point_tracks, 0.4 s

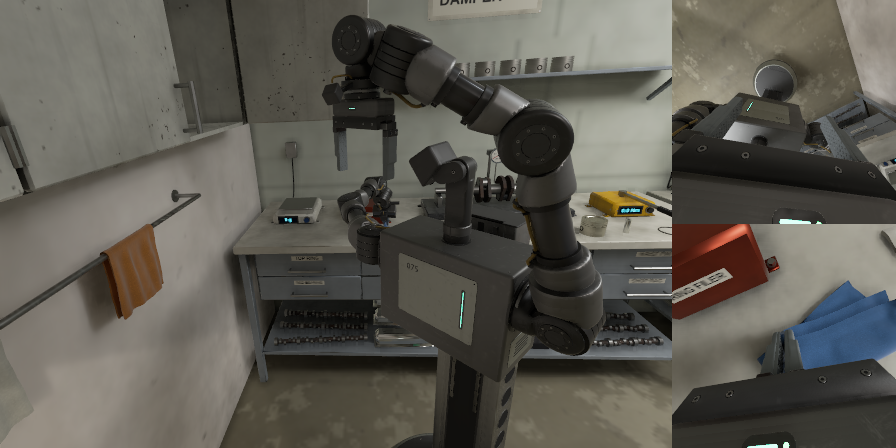R 255 -7 1802, 19 58 79, 97 3 -25, 4. L 51 -103 652, 5 93 36, -64 -24 72, 110. Camera 1611, -6 -93 -36
0: (383.1, 207.2, 1.707)
1: (382.6, 221.6, 1.805)
2: (387.4, 221.8, 1.799)
10: (361.1, 98.2, 0.609)
11: (339.8, 162.9, 0.699)
12: (389.6, 172.0, 0.605)

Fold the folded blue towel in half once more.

0: (384.1, 205.0, 1.687)
1: (381.9, 220.5, 1.783)
2: (385.9, 220.4, 1.781)
10: (361.2, 98.1, 0.608)
11: (339.8, 162.8, 0.699)
12: (389.6, 172.0, 0.605)
